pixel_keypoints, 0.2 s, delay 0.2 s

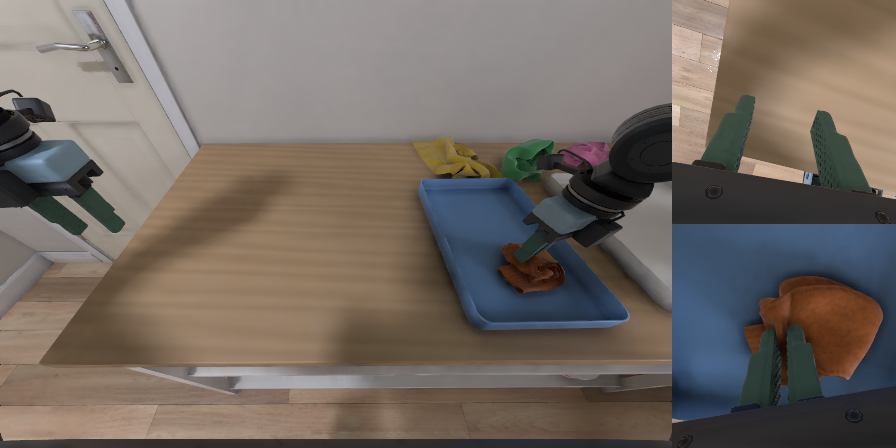R 340 52 399, -8 68 73, 95 -18 27, 7. L -361 0 335, 0 66 75, 100 -6 5, 45. Base. Head 0 49. Camera 1143, 0 -66 -75

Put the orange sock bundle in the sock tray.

R769457421696541443710534444 B500500500 E500500
